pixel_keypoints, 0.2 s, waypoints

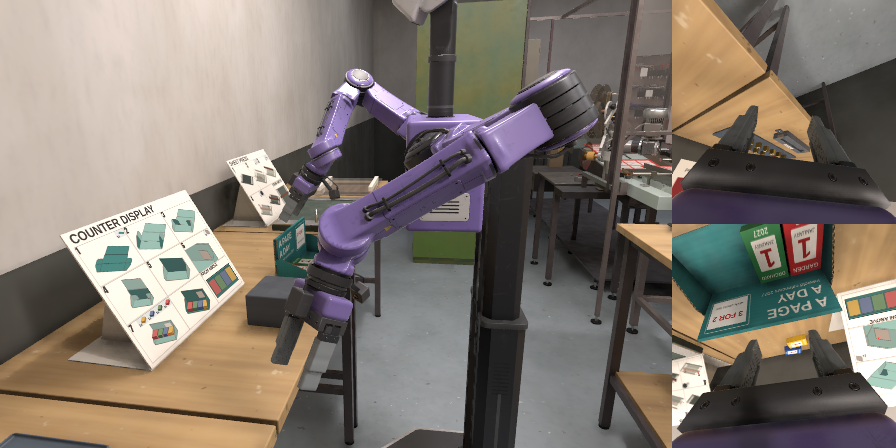R -133 -31 1316, -49 78 39, -31 26 -92, 67. L -61 211 665, -35 94 -2, 57 20 -79, 70. Base. Camera 1374, -3 -96 -27

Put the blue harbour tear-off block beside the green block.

R452430524441476526427487522 L487599500 B500500500
